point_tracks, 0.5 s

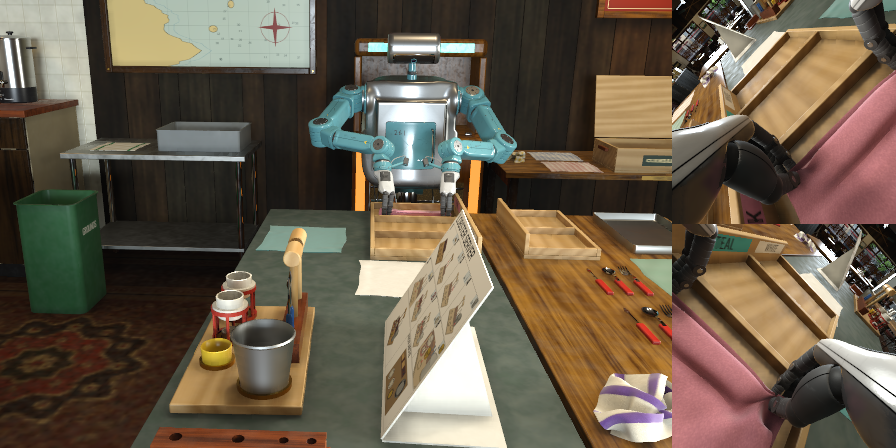R 173 -43 2132, -1 92 38, 0 38 -92, 0, tips 15 39 123, 21 54 125, 4 53 125. L 368 -38 2122, 0 93 38, 11 -38 92, 0, tips 17 -40 122, 21 -55 124, 5 -55 124. Base. Camera 601, 1 -96 -28
0: (387.3, 176.8, 2.086)
1: (385.7, 209.3, 2.141)
2: (386.2, 211.4, 2.122)
3: (0.015, 0.039, 0.123)
4: (0.021, 0.054, 0.125)
5: (0.004, 0.053, 0.125)
10: (445.8, 178.1, 2.077)
11: (443.4, 210.7, 2.132)
12: (443.7, 212.9, 2.113)
13: (0.017, -0.040, 0.122)
14: (0.021, -0.055, 0.124)
15: (0.005, -0.055, 0.124)
base: (0.000, 0.000, 0.000)

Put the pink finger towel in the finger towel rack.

0: (387.1, 177.1, 2.087)
1: (385.5, 209.6, 2.142)
2: (386.0, 211.8, 2.123)
3: (0.016, 0.039, 0.122)
4: (0.021, 0.055, 0.124)
5: (0.004, 0.057, 0.125)
10: (445.6, 178.5, 2.077)
11: (443.3, 211.1, 2.132)
12: (443.6, 213.3, 2.114)
13: (0.016, -0.038, 0.122)
14: (0.021, -0.057, 0.124)
15: (0.004, -0.059, 0.125)
